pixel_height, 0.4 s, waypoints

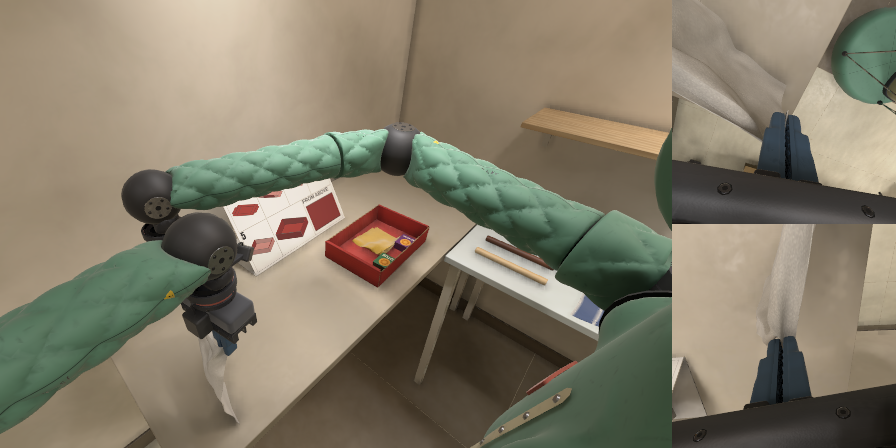R -284 487 453, 1 100 -2, -53 -1 -85, 2. L -163 477 323, 0 100 1, 85 0 -53, 2. Base. Camera 701, 2 58 82, 100 -3 0

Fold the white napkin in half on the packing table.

R180258272502505502499 L235317273499494500501 B500500500
